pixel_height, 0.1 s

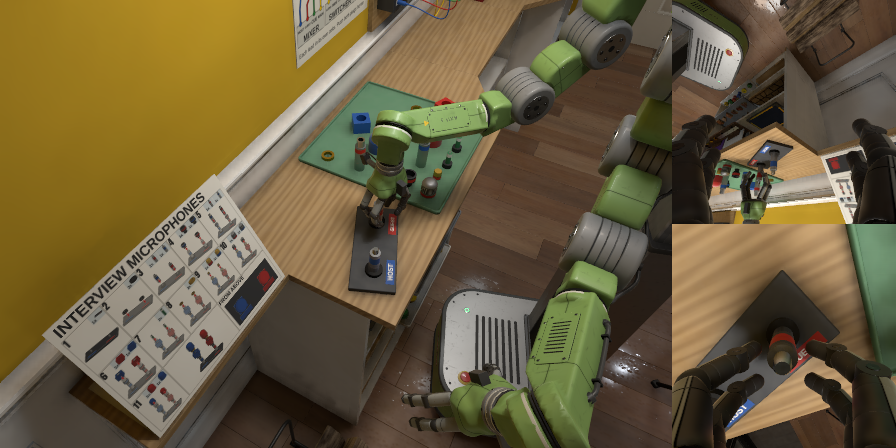R 121 875 790, 0 100 0, 77 0 64, 42, tips 19 -29 147, 18 29 147, -18 29 147, -18 -29 146. L 193 765 295, -18 87 47, -94 0 -35, 126, tips 18 74 147, 18 -74 147, -18 -74 147, -18 74 147. Base. Camera 946, 0 76 65, 100 0 0

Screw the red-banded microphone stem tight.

R384210070499452500499t500500500i500500500m500500500r500501500 L453394181500500500500 B500500500
